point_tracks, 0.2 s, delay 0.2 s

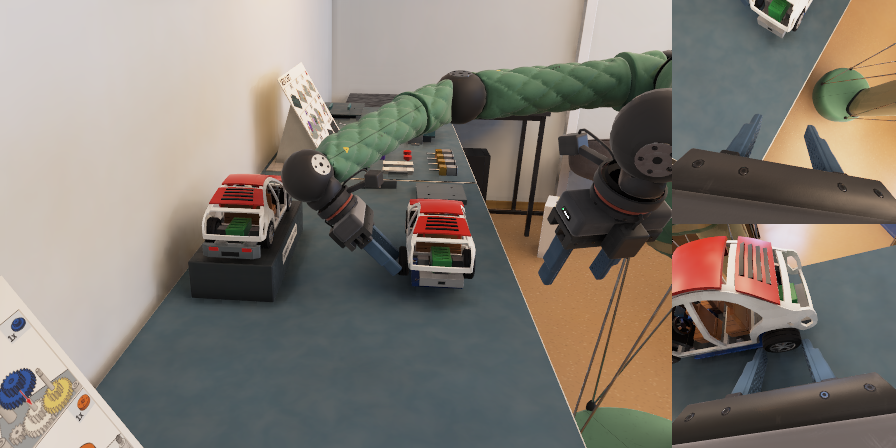R 99 63 986, 70 69 19, -9 34 -93, 49. L 290 56 692, -9 67 74, 98 -7 19, 60. Camera 1336, 1 -93 -38
0: (343.5, 211.3, 0.964)
1: (391.8, 251.3, 1.019)
2: (391.9, 267.4, 0.954)
10: (618.1, 200.2, 0.604)
11: (602.3, 266.3, 0.700)
12: (543.4, 272.2, 0.685)

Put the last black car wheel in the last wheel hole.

0: (346.7, 211.1, 0.964)
1: (394.9, 252.3, 1.014)
2: (395.2, 266.1, 0.958)
10: (618.3, 200.4, 0.604)
11: (602.3, 266.4, 0.699)
12: (543.4, 272.2, 0.685)
